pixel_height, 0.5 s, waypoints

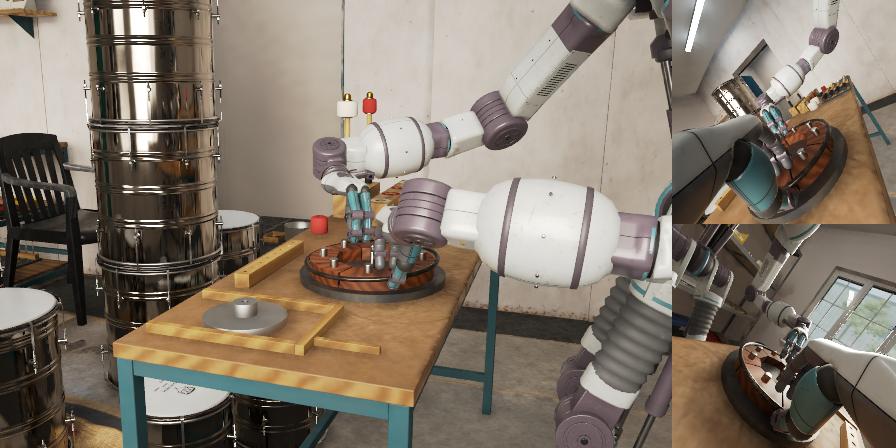R 48 334 1351, 8 88 -46, 21 -47 -86, 27, tips 21 31 154, 34 78 154, 9 78 154. L 99 333 1124, -13 88 45, 18 47 -86, 29, tips 21 -28 154, 34 -77 154, 8 -78 155. Camera 390, 0 22 98, 100 -1 0

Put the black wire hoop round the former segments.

R357239052500500500519t500492498i500514500m500514500 L389268053500500500519t501507499i500486500m501487500
